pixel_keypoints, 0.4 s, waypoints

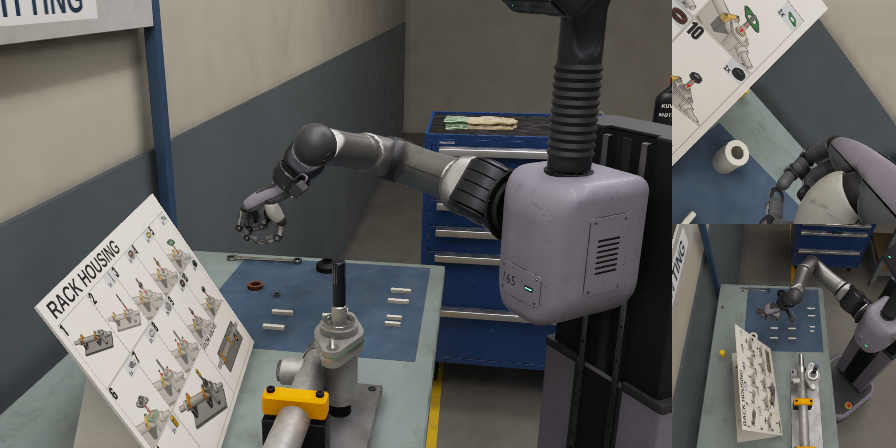R -130 34 1229, 0 95 32, -97 -8 25, 4, tips 14 26 91, 15 49 92, 5 37 55, -8 35 49. Base. Camera 572, -1 -95 -31

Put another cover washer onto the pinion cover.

R467424381474539384463537385t500504498i501495498m500500501r500500501 B500500500
